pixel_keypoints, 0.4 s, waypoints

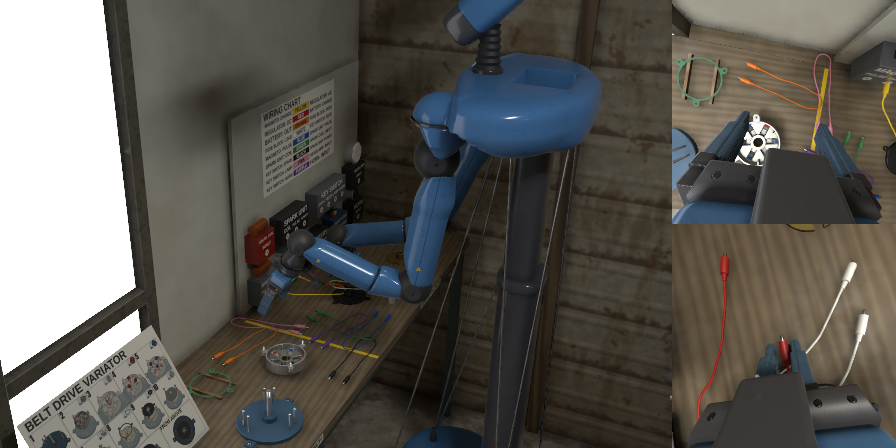R 56 176 2627, 23 61 76, 88 20 -43, 21. L -178 218 2161, -39 75 54, 44 -37 82, 94. Base. Camera 1256, 1 -91 -41

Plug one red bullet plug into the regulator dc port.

R508545500513574498518576502 L451569500 B500500500
